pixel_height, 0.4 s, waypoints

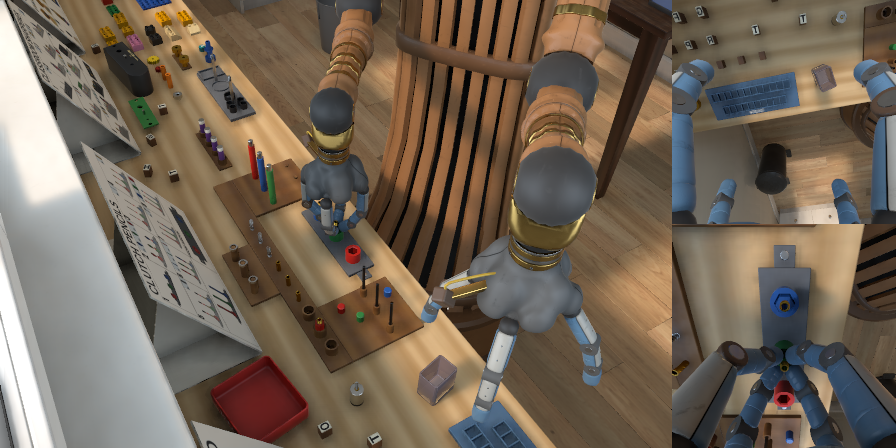R -20 970 944, 0 100 0, 96 0 -27, 11, tips 0 -15 178, 16 0 178, 0 16 178, -15 -1 179. L 214 739 493, 0 100 0, -89 0 45, 195, tips 0 110 179, 110 0 179, 0 -110 179, -110 0 179. Camera 1020, -1 72 70, 100 2 0

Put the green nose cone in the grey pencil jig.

R334222048500500500501t500499500i501500500m500501500r499500500 L507341281500500500500
